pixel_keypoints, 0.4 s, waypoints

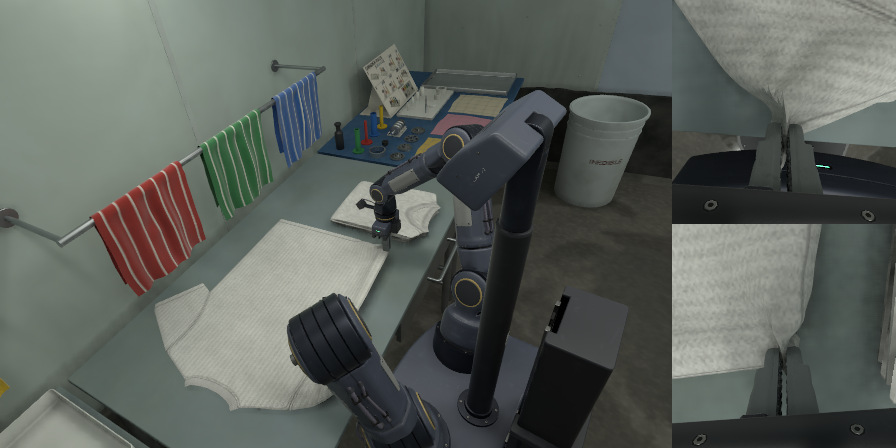R 167 74 1346, 11 79 61, 48 -58 66, 4. L 23 361 979, 11 78 61, 48 -58 66, 4. Base. Camera 1772, -11 -78 -61

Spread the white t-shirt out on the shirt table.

R548489500549534503551530498 L504679501511720498507729503
